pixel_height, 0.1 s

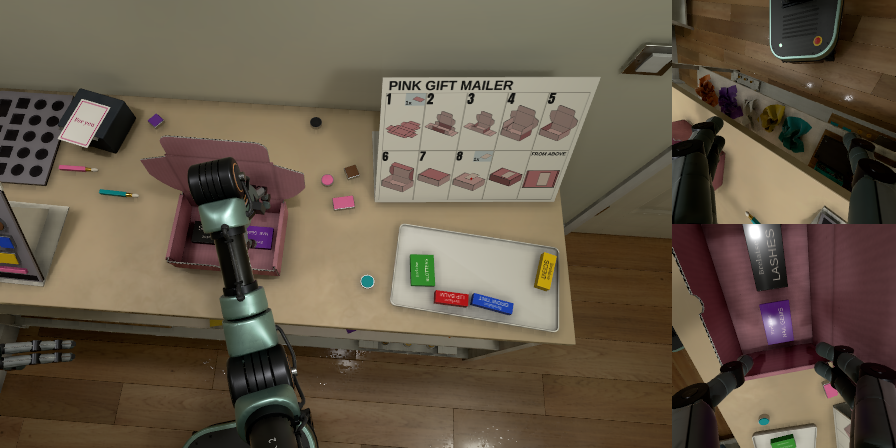R -164 892 330, 10 99 8, 18 -9 98, 68, tips 0 -43 146, 12 42 147, -12 42 147. L -562 916 64, 46 88 8, -87 47 -15, 126, tips 0 75 145, 12 -74 147, -12 -74 147. Base. Camera 1004, 0 94 34, 100 0 0

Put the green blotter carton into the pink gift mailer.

R277221122519521507501t500500500i500500500m500500500 L040357088500500500500t500500500i500500500m500500500 B500500500
